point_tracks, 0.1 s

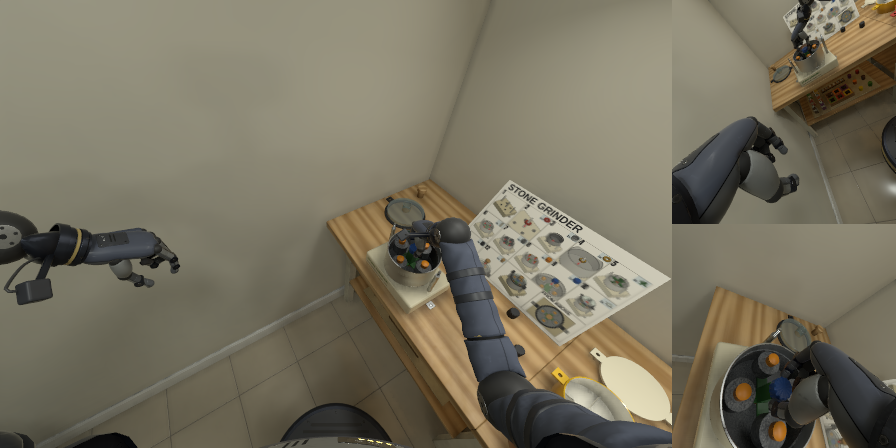R 241 72 772, 0 66 75, -1 -75 66, 20, tips 15 22 124, 15 71 126, 7 44 72, -10 41 64, -21 41 58. L -360 105 515, 1 66 75, -77 49 -42, 19, tips 15 -23 124, 15 -71 125, 6 -43 74, -10 -41 66, -21 -39 60. Base. Head 0 49. Camera 788, 0 -66 -75
0: (423.8, 220.4, 0.682)
1: (414.8, 251.9, 0.759)
2: (412.0, 241.4, 0.785)
3: (0.015, 0.022, 0.124)
4: (0.015, 0.071, 0.126)
5: (0.007, 0.044, 0.072)
6: (-0.010, 0.041, 0.064)
7: (-0.021, 0.041, 0.058)
10: (122.0, 238.0, 0.426)
11: (149.6, 279.6, 0.507)
12: (169.5, 268.8, 0.524)
13: (0.015, -0.023, 0.124)
14: (0.015, -0.071, 0.125)
15: (0.006, -0.043, 0.074)
16: (-0.010, -0.041, 0.066)
17: (-0.021, -0.039, 0.060)
base: (0.000, 0.000, 0.000)
head: (0.001, 0.850)

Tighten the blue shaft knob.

0: (423.9, 220.3, 0.682)
1: (414.8, 251.6, 0.759)
2: (412.1, 241.5, 0.785)
3: (0.002, 0.025, 0.124)
4: (0.027, 0.069, 0.126)
5: (0.007, 0.044, 0.071)
7: (-0.021, 0.041, 0.057)
10: (122.2, 237.9, 0.426)
11: (149.8, 279.5, 0.507)
12: (169.6, 268.8, 0.524)
14: (0.015, -0.070, 0.125)
15: (0.006, -0.044, 0.074)
head: (-0.001, 0.848)
